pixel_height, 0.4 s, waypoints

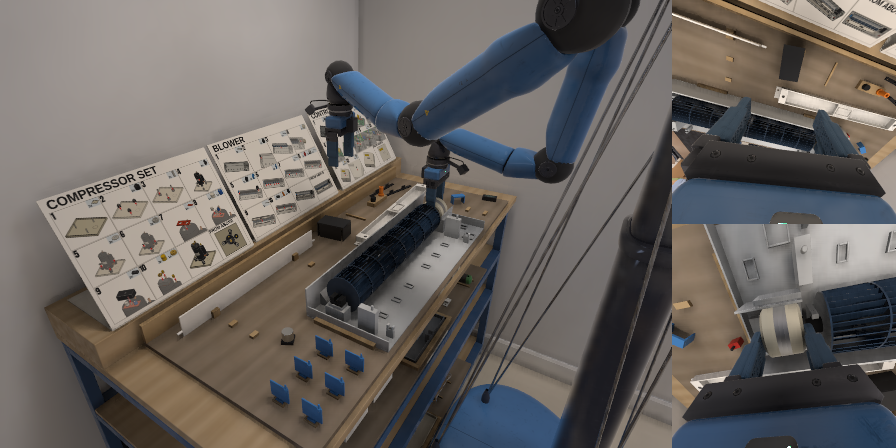R 307 563 1227, 2 100 1, -57 2 -82, 54. L 7 383 1154, 0 100 0, 46 0 89, 88. Base. Camera 666, -1 46 89, 100 2 0

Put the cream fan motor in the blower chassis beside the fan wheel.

R434200104500500500513 L340156284 B500500500
